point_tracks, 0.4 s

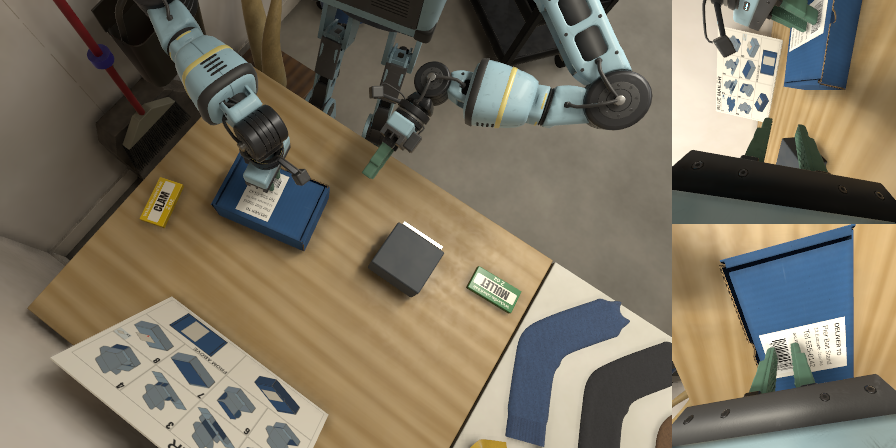R -138 -95 929, -5 29 95, -39 88 -29, 20. L 71 -107 877, -58 80 18, 22 -7 97, 33. Base. Camera 1766, 4 -28 -96
0: (265.5, 154.3, 0.814)
1: (275.1, 171.3, 0.934)
2: (267.2, 187.0, 0.923)
10: (405.3, 121.3, 0.855)
11: (371.5, 171.2, 0.903)
12: (367.9, 169.9, 0.851)
base: (0.000, 0.000, 0.000)

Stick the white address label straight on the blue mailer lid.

0: (252.7, 146.6, 0.823)
1: (263.2, 167.0, 0.943)
2: (255.0, 182.2, 0.929)
10: (405.1, 121.1, 0.855)
11: (371.3, 171.1, 0.902)
12: (367.7, 169.8, 0.851)
